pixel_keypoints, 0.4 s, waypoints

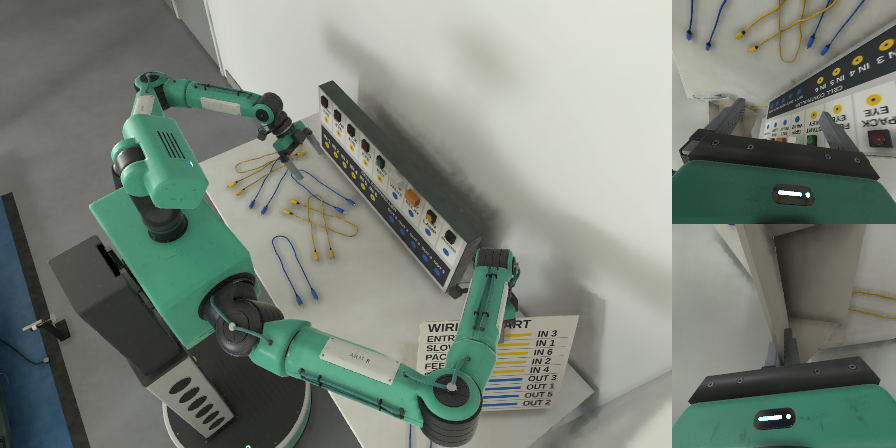R 391 273 1108, 19 88 43, -5 -43 90, 3. L -81 -188 1418, 55 70 45, 50 -71 50, 110. Base. Camera 2127, 0 -57 -82

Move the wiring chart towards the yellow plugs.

R693656454703710468698704461 L450362500 B500500500
